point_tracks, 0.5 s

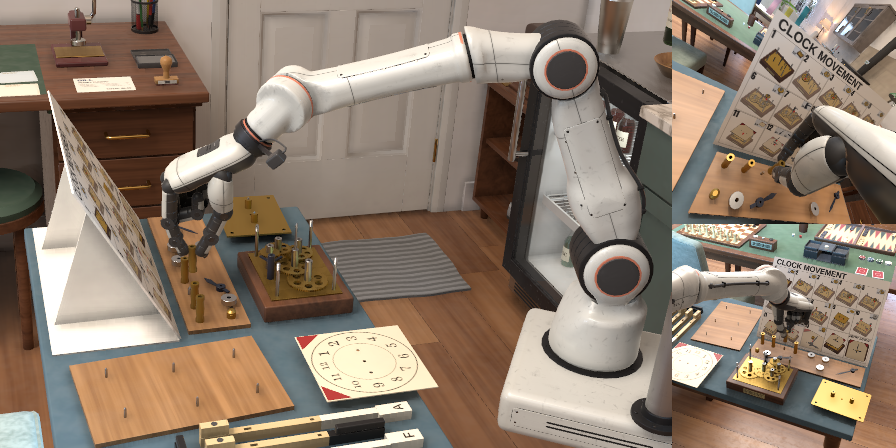R -230 35 1719, -11 89 44, -99 -9 -8, 0, tips 21 53 176, 23 82 177, 10 64 89, -14 60 80, -31 60 72. Base. Camera 913, 7 -89 -45
0: (196.1, 177.0, 1.665)
1: (198.3, 245.1, 1.719)
2: (185.9, 244.1, 1.718)
3: (0.021, 0.053, 0.176)
4: (0.023, 0.082, 0.177)
5: (0.010, 0.064, 0.089)
6: (-0.014, 0.060, 0.080)
7: (-0.031, 0.060, 0.072)
base: (0.000, 0.000, 0.000)

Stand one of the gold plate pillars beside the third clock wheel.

0: (248.9, 138.6, 1.689)
1: (249.6, 207.0, 1.743)
2: (237.1, 206.0, 1.741)
3: (0.022, 0.062, 0.174)
4: (0.023, 0.074, 0.175)
5: (0.010, 0.065, 0.089)
6: (-0.015, 0.060, 0.080)
